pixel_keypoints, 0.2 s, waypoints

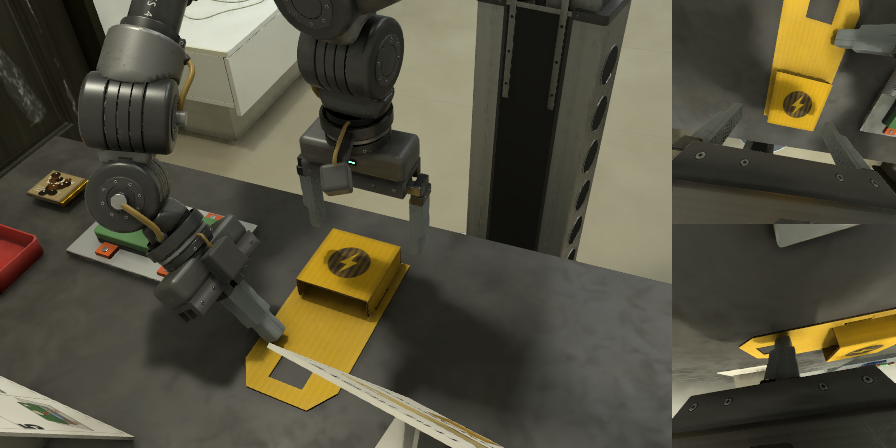R -72 114 708, 65 71 26, 44 -64 64, 0. L 33 3 709, 9 74 67, -89 -24 39, 110. Base. Camera 570, -10 -74 -67

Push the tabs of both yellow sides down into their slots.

R359546508431669509440649509 L519370499476484500583527499
